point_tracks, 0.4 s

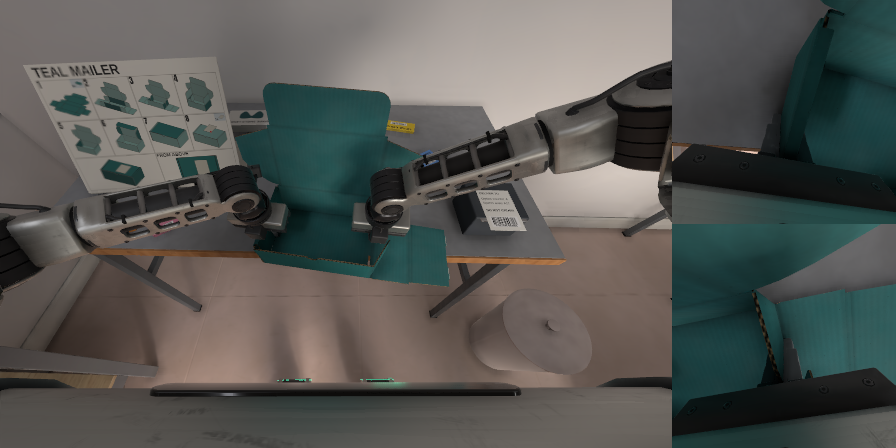R 91 28 588, 2 38 92, 99 10 -6, 2. L -152 17 592, 3 35 94, 99 11 -8, 11. Base. Head 0 56. Camera 520, 0 -56 -83
0: (380.7, 213.9, 0.477)
1: (368.5, 234.2, 0.588)
2: (377.8, 235.2, 0.587)
10: (255.2, 210.3, 0.479)
11: (278.2, 231.0, 0.590)
12: (265.8, 229.5, 0.593)
base: (0.000, 0.000, 0.000)
head: (-0.002, 0.978)

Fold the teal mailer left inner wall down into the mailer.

0: (379.9, 215.0, 0.479)
1: (369.0, 234.3, 0.592)
2: (377.3, 235.3, 0.590)
10: (256.1, 214.0, 0.488)
11: (278.7, 233.3, 0.599)
12: (266.5, 231.9, 0.602)
